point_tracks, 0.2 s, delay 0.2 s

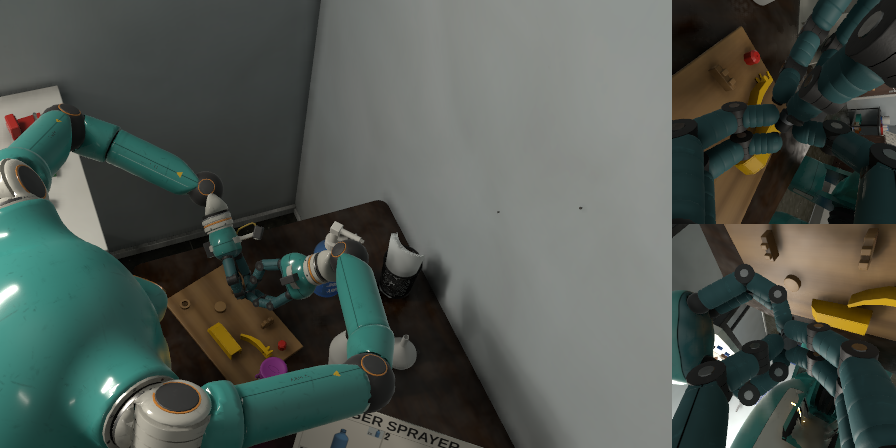R -162 132 1713, -80 29 53, 33 94 -1, 0, tips 0 -9 145, 12 8 147, -12 8 146. L -184 150 1726, 34 94 -2, -6 0 -100, 8, tips 0 15 129, 12 -12 130, -12 -8 129. Base. Camera 2300, 11 -56 -82
0: (300.4, 273.6, 1.649)
1: (252.0, 284.1, 1.713)
2: (255.3, 293.6, 1.713)
3: (0.000, -0.009, 0.145)
4: (0.012, 0.008, 0.147)
5: (-0.012, 0.008, 0.146)
10: (223.7, 241.4, 1.728)
11: (242.6, 298.1, 1.712)
12: (244.8, 296.9, 1.740)
13: (0.000, 0.015, 0.129)
14: (0.012, -0.012, 0.130)
15: (-0.012, -0.008, 0.129)
base: (0.000, 0.000, 0.000)

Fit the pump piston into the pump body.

0: (300.4, 273.6, 1.649)
1: (252.1, 284.2, 1.713)
2: (255.4, 293.6, 1.713)
3: (0.000, -0.005, 0.143)
4: (0.012, 0.003, 0.145)
5: (-0.012, 0.004, 0.145)
10: (223.9, 241.5, 1.728)
11: (242.0, 298.6, 1.704)
12: (245.6, 296.7, 1.748)
13: (0.000, 0.024, 0.129)
14: (0.012, -0.019, 0.130)
15: (-0.012, -0.017, 0.130)
